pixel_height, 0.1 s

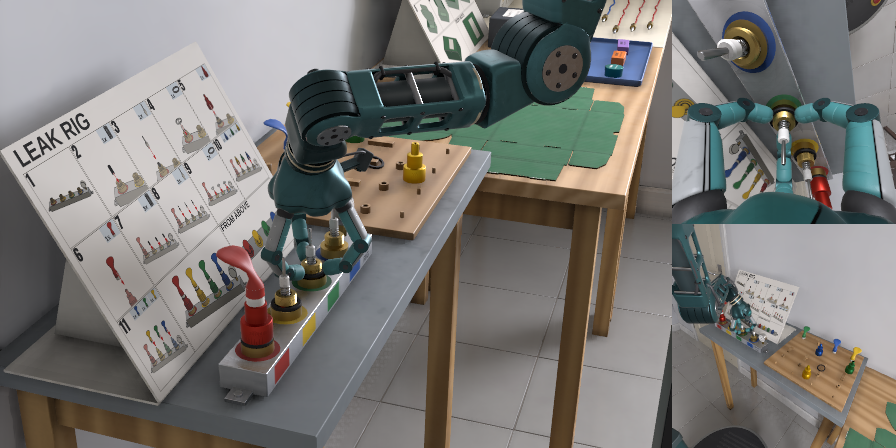R -33 573 1064, 0 100 0, 28 0 -96, 29, tips 0 -23 136, 20 11 137, -20 11 137. Base. Camera 605, 0 43 90, 100 0 0

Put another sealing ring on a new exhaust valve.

R310273029500500500485t500503499i495496497m506495496 B500500500
